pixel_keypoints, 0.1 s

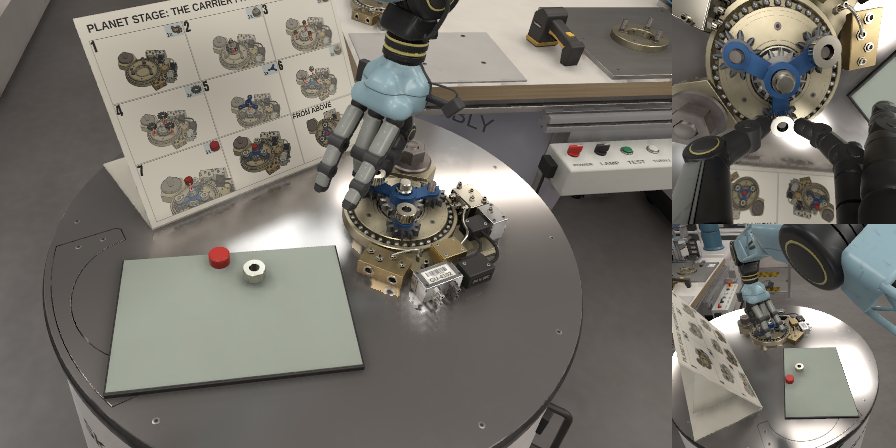R 62 -85 861, -17 81 57, -61 37 -70, 25, tips 0 -27 176, 30 108 171, 0 21 178, -30 94 177. Base. Camera 584, 7 -74 -67

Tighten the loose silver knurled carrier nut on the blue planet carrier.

R555304497547406500531422494t500500500i500500500m500500500r500500500 B500500500
